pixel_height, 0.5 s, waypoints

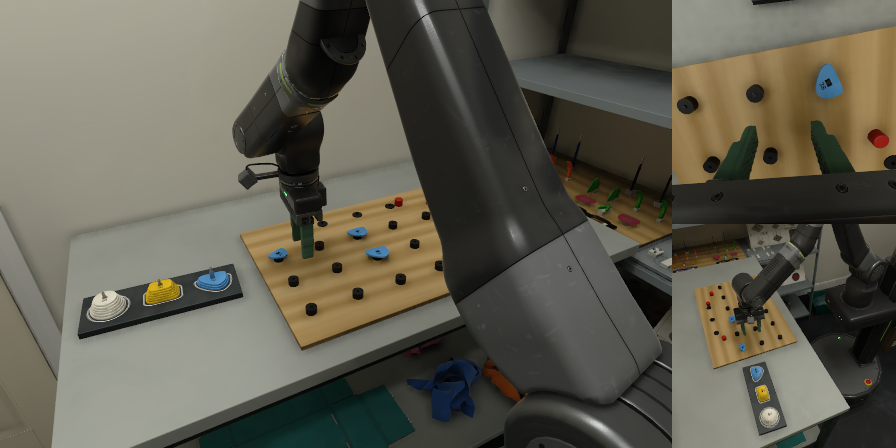R -71 445 665, -1 100 0, -35 0 94, 52. Base. Camera 519, -1 52 85, 100 2 0

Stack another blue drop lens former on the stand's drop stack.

R377236062501500499500 B500500500
